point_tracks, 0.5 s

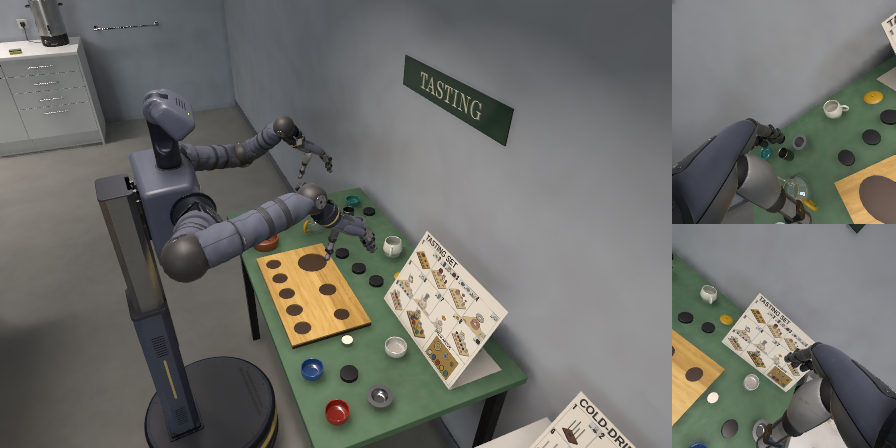R 30 70 1235, 0 83 56, 89 -26 37, 96, tips 15 -12 123, 21 106 124, 4 106 125, -13 107 122, -28 104 102. L -77 -190 1728, 0 82 57, -90 25 -36, 96, tips 15 12 123, 21 -106 124, 4 -106 125, -13 -107 122, -28 -104 102. Base. Camera 1186, 0 -83 -56
0: (347.0, 211.2, 1.167)
1: (326.6, 255.6, 1.213)
2: (365.4, 243.5, 1.256)
3: (0.015, -0.012, 0.123)
4: (0.021, 0.106, 0.124)
5: (0.004, 0.106, 0.125)
6: (-0.013, 0.107, 0.122)
7: (-0.028, 0.104, 0.102)
10: (313.3, 141.5, 1.660)
11: (299.7, 174.8, 1.708)
12: (328.5, 168.2, 1.749)
13: (0.015, 0.012, 0.123)
14: (0.021, -0.106, 0.124)
15: (0.004, -0.106, 0.125)
16: (-0.013, -0.107, 0.122)
17: (-0.028, -0.104, 0.102)
base: (0.000, 0.000, 0.000)

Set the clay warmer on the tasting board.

0: (346.8, 210.8, 1.167)
1: (326.4, 255.3, 1.212)
2: (365.2, 243.1, 1.256)
10: (293.5, 163.8, 1.728)
11: (280.7, 195.0, 1.777)
12: (309.3, 189.0, 1.814)
